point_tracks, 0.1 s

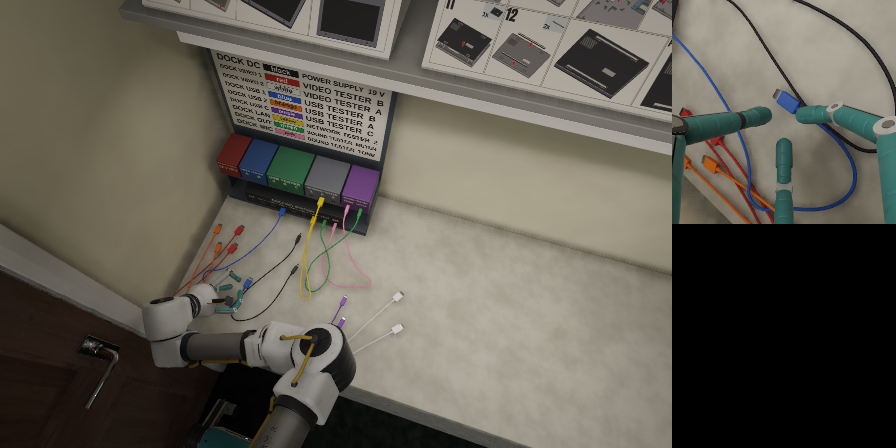R -285 178 1083, 26 -6 96, -39 91 17, 25, tips 0 -19 200, 16 9 199, -16 10 200. Base. Camera 1097, 1 -47 -88
0: (210.2, 296.0, 0.968)
1: (237.4, 278.6, 1.079)
2: (231.9, 292.5, 1.087)
3: (0.000, -0.019, 0.200)
4: (0.016, 0.009, 0.199)
5: (-0.016, 0.010, 0.200)
base: (0.000, 0.000, 0.000)

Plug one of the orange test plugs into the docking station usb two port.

0: (224.3, 285.6, 1.002)
1: (248.3, 269.0, 1.114)
2: (243.3, 282.8, 1.122)
4: (0.016, 0.010, 0.199)
5: (-0.016, 0.010, 0.199)
